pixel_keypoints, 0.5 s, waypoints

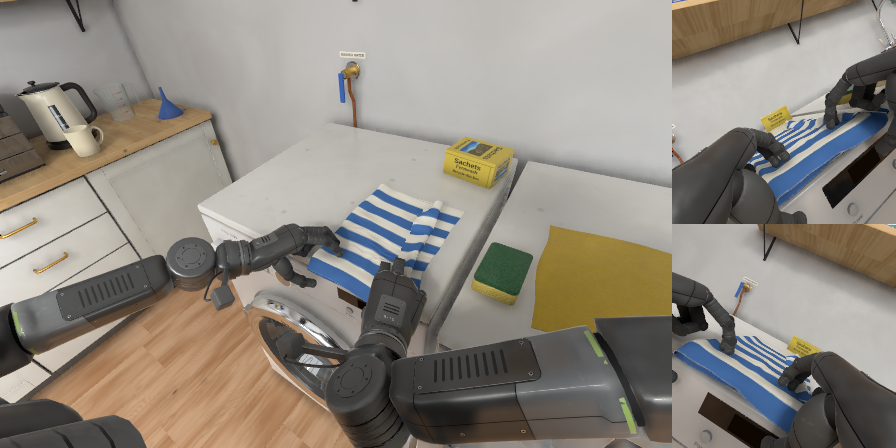R 78 119 529, 13 20 97, 32 -93 15, 61, tips 14 9 124, 24 84 126, 7 86 125, -10 40 66, -21 39 60. L -25 78 594, 68 47 57, -60 80 6, 60, tips 14 -10 124, 24 -85 125, 6 -85 126, -10 -40 66, -21 -39 60. Head 36 32. Camera 425, -9 -77 -63

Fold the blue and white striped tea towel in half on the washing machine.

R547608502538639502553574501t500500500i500500500m499496500r500500500l500499500 L435511497474576496497532498t501495500i500506500m500506500r500500500l499500500 E500500
